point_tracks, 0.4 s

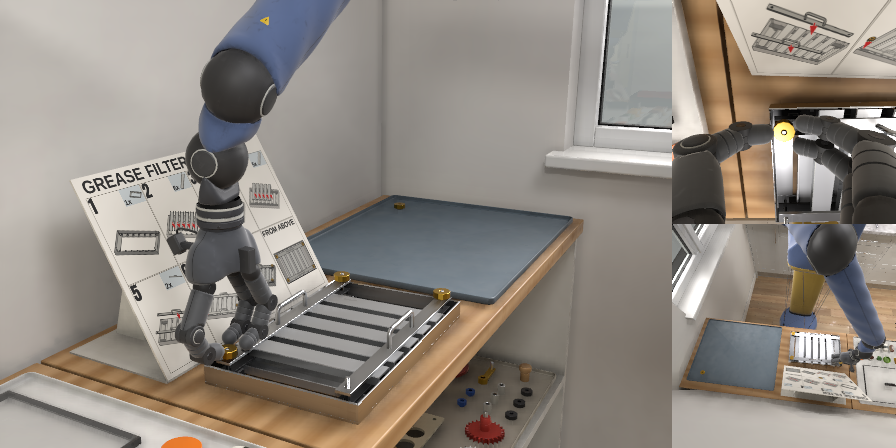R -145 170 1013, 1 96 29, 54 -25 81, 23, tips 0 -24 159, 15 22 160, -15 22 160. Base. Camera 488, -1 -96 -28
0: (222.0, 266.0, 0.978)
1: (215.9, 356.9, 0.996)
2: (237.0, 344.6, 1.030)
3: (0.000, -0.024, 0.159)
4: (0.015, 0.022, 0.160)
5: (-0.015, 0.022, 0.160)
base: (0.000, 0.000, 0.000)

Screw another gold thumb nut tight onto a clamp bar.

0: (222.0, 265.8, 0.980)
1: (226.2, 357.9, 0.993)
2: (226.6, 343.8, 1.034)
4: (0.015, 0.023, 0.160)
